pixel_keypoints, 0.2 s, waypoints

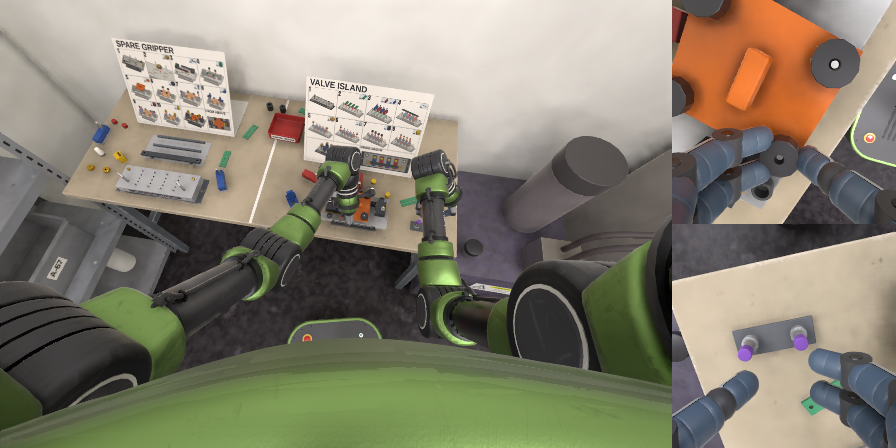R 300 -34 923, 0 39 92, -96 -26 11, 32, tips 0 -25 145, 12 24 147, -12 24 147. L 31 -37 966, -2 29 96, 22 94 -28, 13, tips 0 15 145, 12 -15 147, -12 -15 146. Base. Head -4 67. Camera 965, 0 -39 -92

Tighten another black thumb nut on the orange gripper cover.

R607455500i500500500m500500500 L507461502506486503509478499t500484494i500516493m500513495 B500500500
